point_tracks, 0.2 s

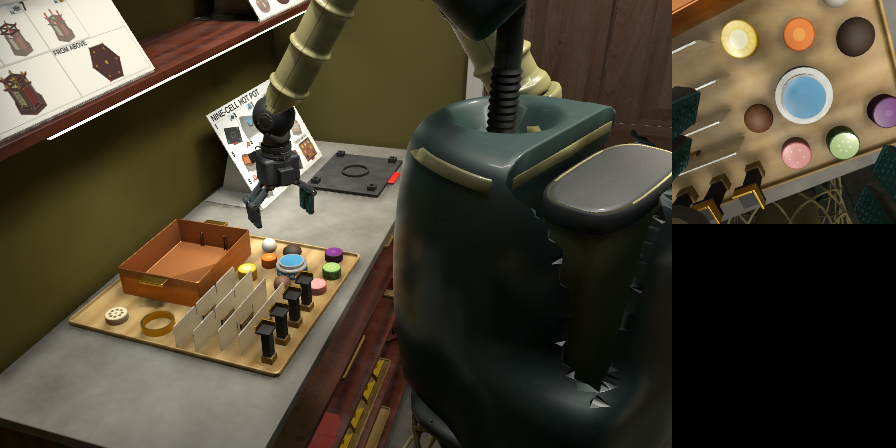R -119 -16 1425, 3 88 47, 87 -25 42, 112. Base. Camera 828, -3 -88 -47
0: (276.7, 165.2, 1.368)
1: (252.7, 223.3, 1.397)
2: (307.4, 208.6, 1.452)
base: (0.000, 0.000, 0.000)

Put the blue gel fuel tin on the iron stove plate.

0: (276.2, 164.9, 1.368)
1: (252.3, 223.0, 1.397)
2: (307.0, 208.2, 1.452)
base: (0.002, 0.000, -0.013)
